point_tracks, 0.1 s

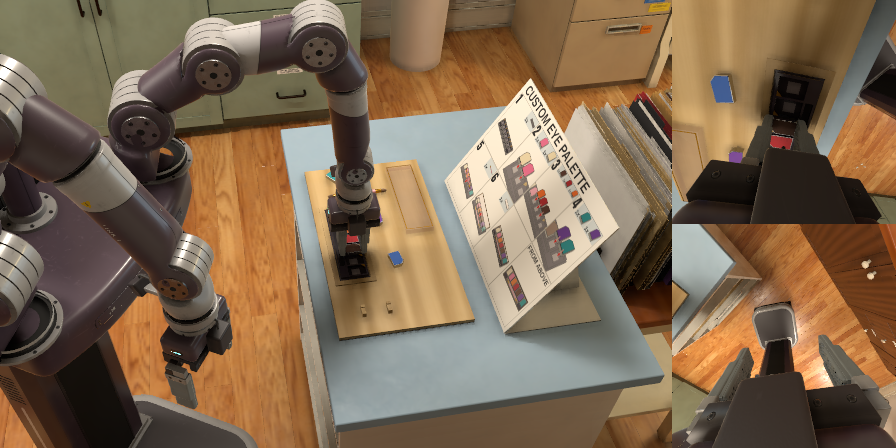R -186 205 1055, -1 69 73, -36 67 -64, 94. L 33 44 1504, 0 69 73, -99 12 -12, 33. Base. Camera 1153, 0 -69 -73
0: (192.4, 317.0, 0.968)
1: (222.2, 336.6, 1.092)
2: (183.9, 401.1, 1.018)
10: (352.8, 202.7, 1.417)
11: (338.6, 246.4, 1.501)
12: (364.4, 243.2, 1.507)
base: (0.000, 0.000, 0.000)

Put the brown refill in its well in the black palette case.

0: (193.0, 317.2, 0.968)
1: (222.7, 336.6, 1.092)
2: (184.4, 401.2, 1.018)
10: (352.6, 203.6, 1.418)
11: (346.5, 246.4, 1.504)
12: (356.3, 245.2, 1.506)
base: (0.000, 0.000, 0.001)
